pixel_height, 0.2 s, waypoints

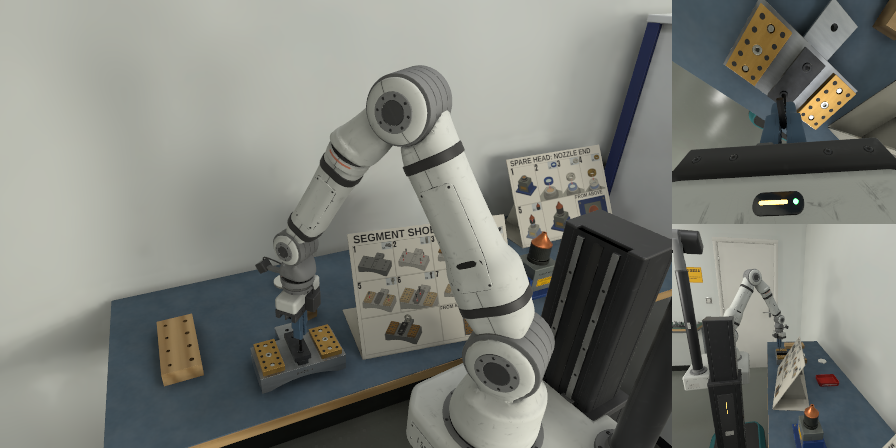R -81 680 768, -1 100 0, 41 0 91, 5. Base. Camera 806, 0 47 88, 100 0 0

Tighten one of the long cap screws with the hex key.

R299331124499556500495 B500500500
